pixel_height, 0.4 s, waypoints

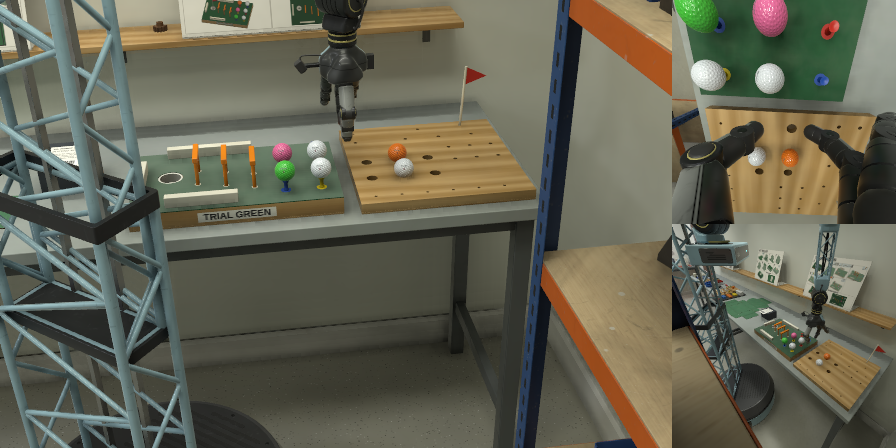R -5 724 1703, 0 100 0, -12 0 99, 54, tips 0 -40 176, 30 121 161, 0 38 178, -30 123 159. Base. Camera 832, -2 50 87, 100 3 0

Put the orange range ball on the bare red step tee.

R395128076500500500501t500499500i500505495m500500500r500503497 B500500500
